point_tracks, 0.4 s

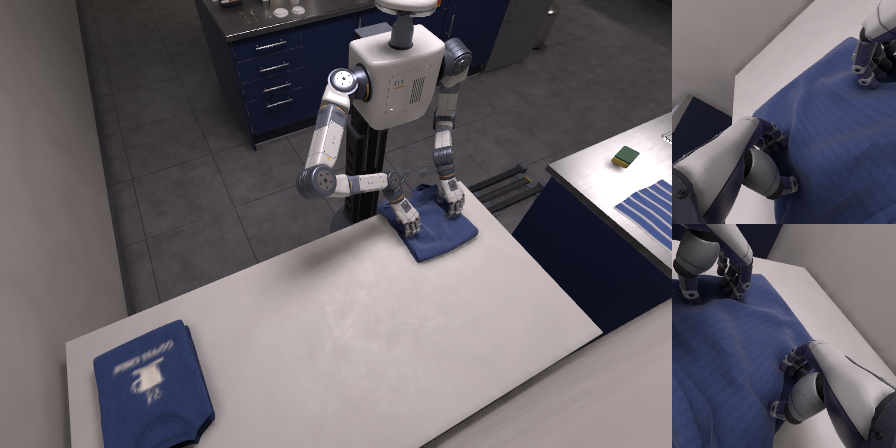R 276 5 1425, 1 59 81, 75 53 -40, 46, tips 15 16 125, 21 77 125, 4 77 125, -12 78 122, -28 79 110. L 443 -62 1475, 0 59 80, -45 -72 53, 46, tips 15 -17 125, 22 -78 125, 4 -77 125, -13 -77 122, -28 -80 110. Base. Camera 1183, 0 -59 -81
0: (410.0, 205.1, 1.328)
1: (398.3, 219.9, 1.438)
2: (412.1, 228.9, 1.412)
3: (0.015, 0.016, 0.125)
4: (0.021, 0.077, 0.125)
5: (0.004, 0.077, 0.125)
6: (-0.012, 0.078, 0.122)
7: (-0.028, 0.079, 0.110)
10: (451.3, 188.0, 1.379)
11: (438.9, 202.3, 1.493)
12: (448.8, 213.5, 1.458)
13: (0.015, -0.017, 0.125)
14: (0.022, -0.078, 0.125)
15: (0.004, -0.077, 0.125)
16: (-0.013, -0.077, 0.122)
17: (-0.028, -0.080, 0.110)
base: (0.000, 0.000, 0.000)

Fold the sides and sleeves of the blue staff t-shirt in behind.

0: (404.8, 199.4, 1.347)
1: (393.3, 214.2, 1.457)
2: (407.2, 223.2, 1.431)
3: (0.015, 0.015, 0.124)
4: (0.021, 0.076, 0.126)
5: (0.005, 0.077, 0.125)
6: (-0.012, 0.077, 0.122)
10: (445.7, 182.9, 1.398)
11: (433.8, 197.1, 1.513)
12: (443.6, 208.3, 1.477)
13: (0.014, -0.015, 0.125)
14: (0.021, -0.077, 0.125)
16: (-0.013, -0.077, 0.121)
17: (-0.028, -0.079, 0.110)
